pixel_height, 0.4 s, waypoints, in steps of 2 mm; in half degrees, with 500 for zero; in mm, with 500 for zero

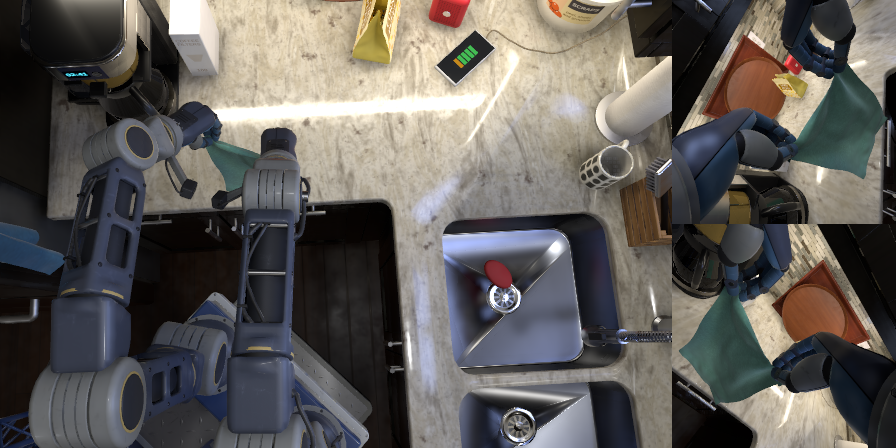R -101 893 281, 0 100 1, -3 -1 100, 0, tips 13 39 102, 17 49 105, 3 47 104, -10 44 102. L -218 892 317, 1 100 1, -56 2 -83, 0, tips 14 -37 102, 18 -48 105, 3 -46 104, -10 -44 102. Camera 2110, 0 98 19, 100 0 0

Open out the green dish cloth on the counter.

R276159608t502509496i500491497m500498499r500500500 Lt500491496i499508497m500501500r500499500
